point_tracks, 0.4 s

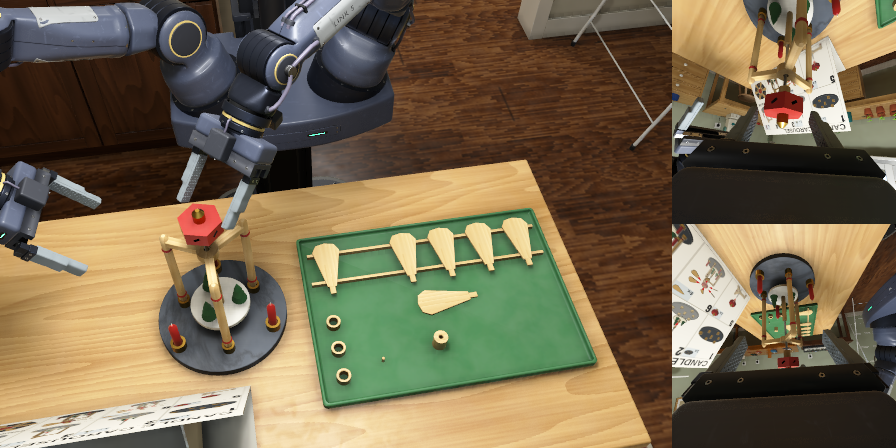R -364 13 1015, 71 40 58, -4 -80 60, 110. L -182 -24 998, -41 88 22, 82 47 -34, 74. Base. Camera 1082, 1 -60 -80
0: (1.2, 197.2, 0.945)
1: (74.9, 270.0, 0.976)
2: (90.4, 197.4, 1.054)
10: (239.0, 128.9, 0.972)
11: (231.9, 221.4, 0.982)
12: (182.1, 191.2, 1.015)
base: (0.000, 0.000, 0.000)

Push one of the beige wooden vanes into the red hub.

0: (1.4, 197.1, 0.945)
1: (75.0, 269.9, 0.976)
2: (90.5, 197.3, 1.054)
10: (264.6, 99.9, 0.994)
11: (263.2, 190.2, 1.007)
12: (212.8, 167.2, 1.032)
